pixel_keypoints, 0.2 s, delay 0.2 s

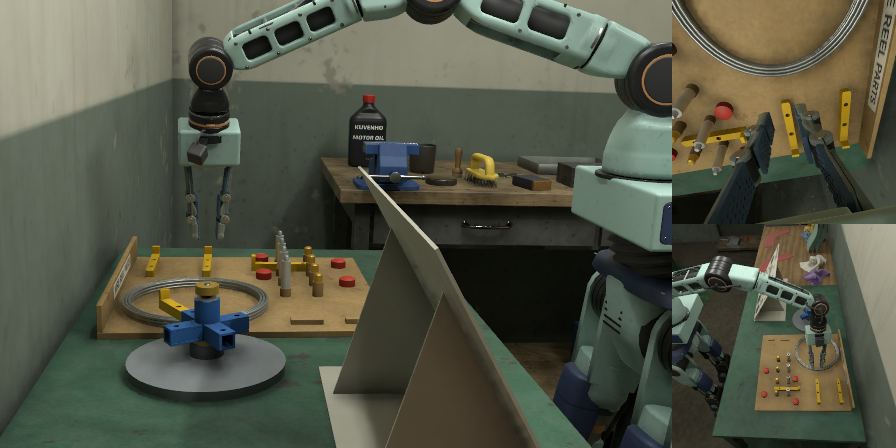R -215 2 1339, -9 87 48, -98 1 -21, 28. Base. Camera 1249, 4 -98 -21

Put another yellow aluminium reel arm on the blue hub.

R372411537386501539358502541 B500500500
